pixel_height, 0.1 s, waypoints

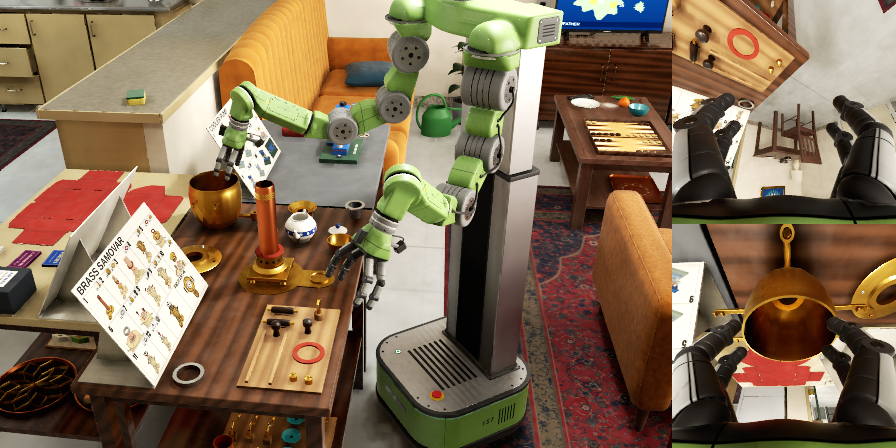R -364 913 2011, -32 95 5, -16 0 -99, 95, tips 18 -55 147, 18 55 146, -18 55 146, -18 -55 146. L 14 862 1253, -46 85 -25, 47 0 -88, 109, tips 18 63 147, 18 -63 147, -18 -63 147, -18 62 147. Base. Camera 1111, -1 49 87, 100 2 0

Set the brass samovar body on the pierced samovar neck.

R216175171500500500499t500500500i500499500m500499500r500501500 L349286249499501500501t500499500i500500500m500500500r500500500
